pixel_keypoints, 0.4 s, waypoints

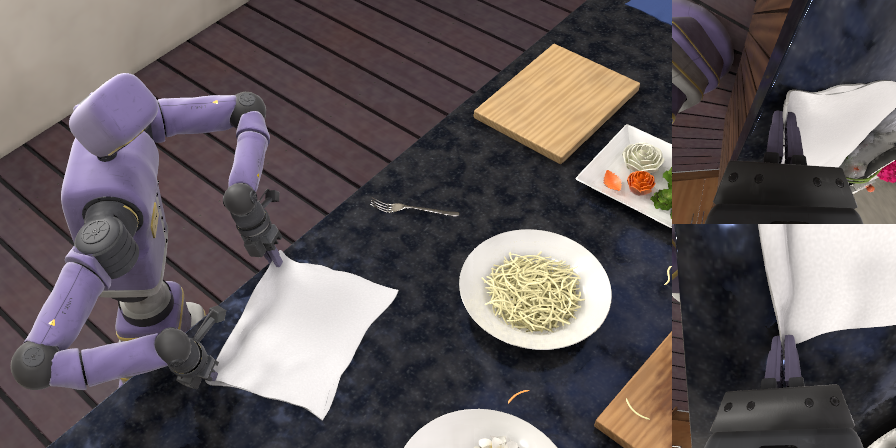R -240 286 1651, 23 41 88, 91 23 -34, 2. L -128 77 1822, 34 70 62, 85 4 -52, 2. Camera 1440, -6 -65 -75

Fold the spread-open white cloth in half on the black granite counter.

R350696500366719501381727499 L416493500445553498431552502
